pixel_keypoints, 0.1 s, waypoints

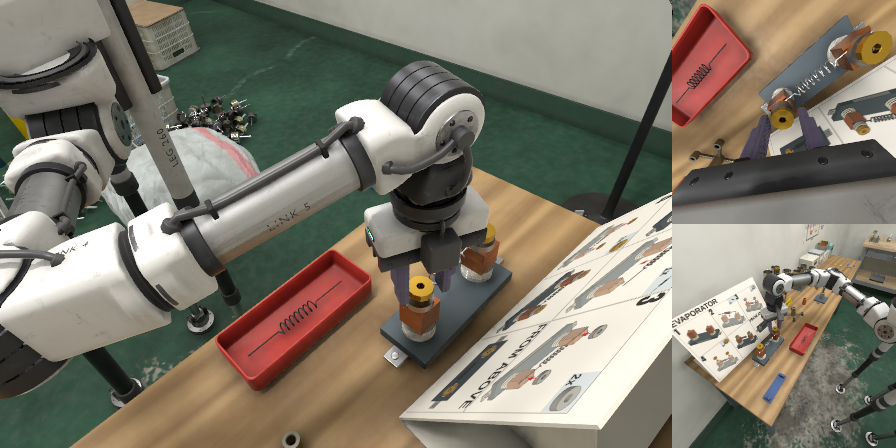R 98 70 518, 10 70 70, 95 -27 13, 39. Camera 527, -10 -71 -70

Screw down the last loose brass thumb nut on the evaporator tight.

R587474502568614482600567518
